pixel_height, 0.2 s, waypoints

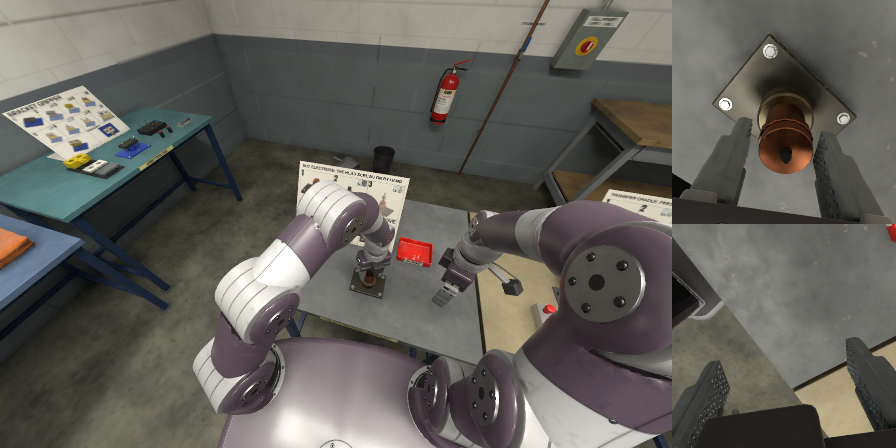R 282 537 253, 0 100 1, 62 -1 78, 94. L 115 690 367, 0 100 0, 97 0 26, 49. Base. Camera 771, 0 76 65, 100 0 0

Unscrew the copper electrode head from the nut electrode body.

R446284234 L369272081501508500500 B500500500
